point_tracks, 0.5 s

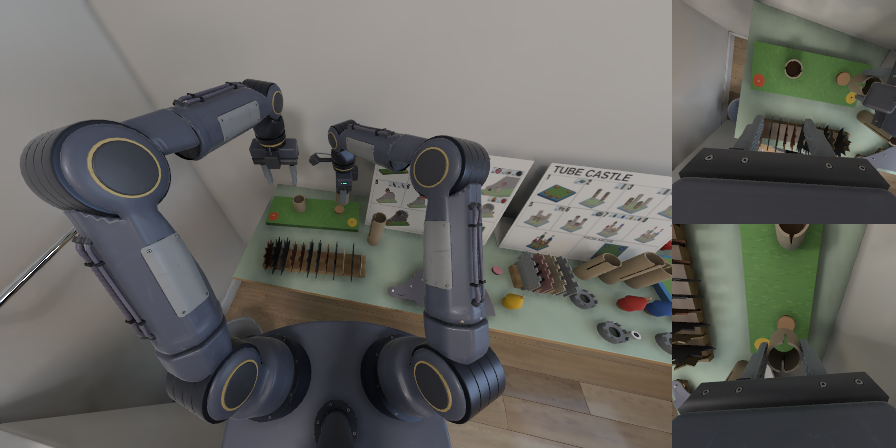R 22 -101 770, 0 58 81, -3 -81 58, 44. L -154 -128 645, 0 58 82, 100 0 0, 58. Base. Head 0 54. Camera 683, 0 -58 -82
0: (342.4, 166.1, 0.673)
1: (342.0, 200.6, 0.751)
2: (341.1, 186.9, 0.789)
10: (272.0, 142.4, 0.547)
11: (295.1, 178.8, 0.645)
12: (267.9, 178.6, 0.645)
base: (0.000, 0.000, 0.000)
head: (-0.002, 0.951)

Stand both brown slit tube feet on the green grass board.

0: (339.2, 172.0, 0.698)
1: (339.2, 204.5, 0.778)
2: (338.0, 191.5, 0.814)
10: (272.1, 142.4, 0.547)
11: (295.1, 178.8, 0.645)
12: (268.0, 178.6, 0.645)
head: (-0.003, 0.950)
